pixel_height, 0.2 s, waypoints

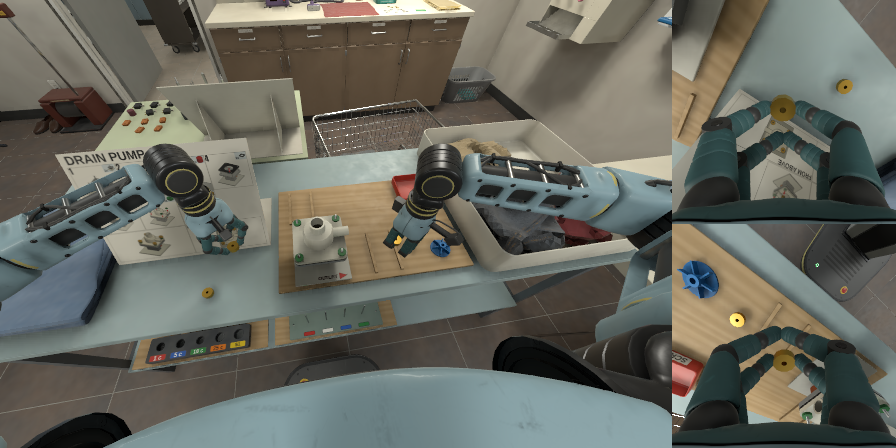R 159 461 269, -1 100 0, -71 -1 -70, 0, tips 19 -9 127, 19 5 126, -19 18 131, -19 -18 131. L -261 467 280, 0 100 0, -71 0 -71, 20, tips 19 17 131, 19 -20 131, -19 -6 127, -19 6 127. Base. Head -9 54. Camera 586, 0 82 58, 100 0 0

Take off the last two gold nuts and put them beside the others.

R411246110500523500500t500502499i500498499m500482493r500519492 L217249102500523500486t500487495i500520492m500507497r500494497 B500500500
